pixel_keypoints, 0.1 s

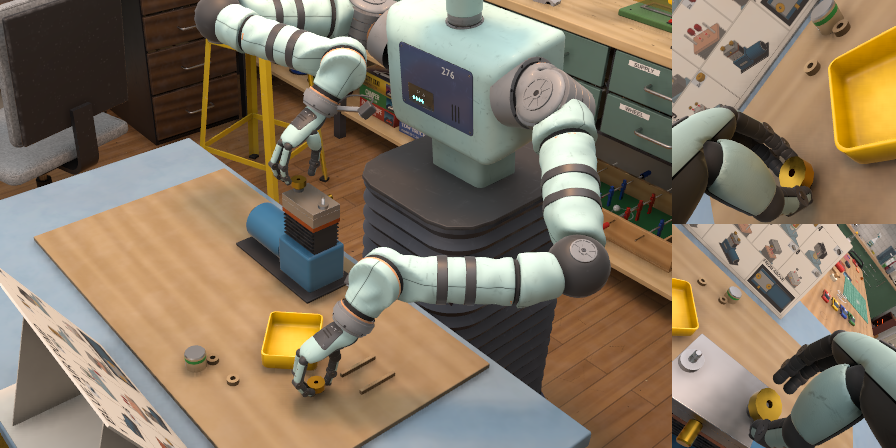R -64 -86 1487, 0 83 56, -85 29 -44, 36, tips 13 15 104, 18 63 105, 4 64 105. L -28 244 1322, -1 83 56, 88 -26 40, 21, tips 13 -24 104, 18 -58 105, 3 -56 105. Base. Camera 1767, 1 -83 -55

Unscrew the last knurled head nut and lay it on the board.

R461340505473427503451438506t500505500i500494500m500492500 L480650502489734500473742504t500494498i499505499m500502499 B500500500
